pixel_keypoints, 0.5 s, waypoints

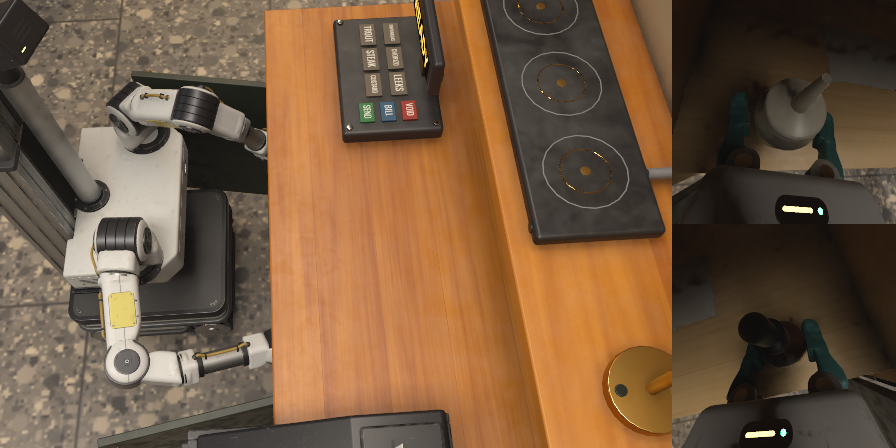R 15 329 1583, 76 30 57, -2 89 -45, 38. L -19 -139 1811, 82 31 48, -7 89 -45, 72. Camera 2013, 0 -45 -89

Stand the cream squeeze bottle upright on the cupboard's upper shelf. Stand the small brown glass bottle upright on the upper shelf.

R465691502505690501505720503 L437397499474443499476400499
